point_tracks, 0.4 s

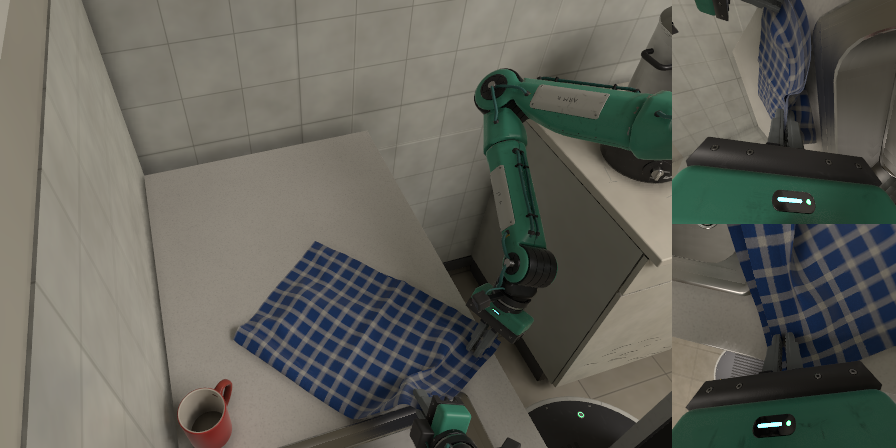R 276 244 1061, -33 81 49, -65 -57 50, 7. L 142 297 914, -21 -29 93, -22 94 24, 3. Camera 973, 1 -66 -75
0: (504.6, 301.9, 1.002)
1: (480.5, 351.5, 1.054)
2: (469.8, 342.1, 1.068)
10: (447.7, 445.5, 0.802)
11: (417.1, 403.6, 0.917)
12: (420.6, 391.9, 0.911)

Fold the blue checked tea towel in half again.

0: (505.9, 301.3, 1.004)
1: (482.2, 351.1, 1.056)
2: (470.9, 341.2, 1.070)
10: (449.5, 445.0, 0.803)
11: (418.7, 403.5, 0.918)
12: (422.5, 390.9, 0.912)
